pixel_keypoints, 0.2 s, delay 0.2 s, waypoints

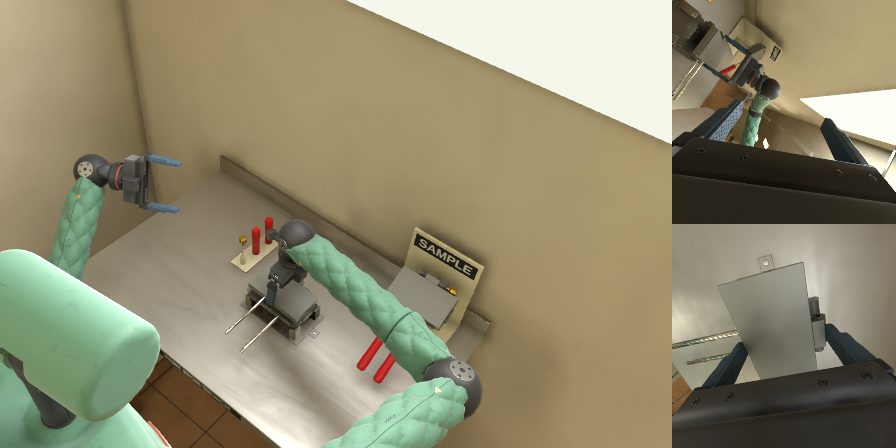R -132 166 1561, -18 64 75, 60 -53 60, 107. L -397 -91 1461, 98 18 -4, 15 -91 -39, 110. Camera 1348, 10 -69 -72

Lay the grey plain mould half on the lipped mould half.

R456553500435615501463575498 L292430499340406499337479500
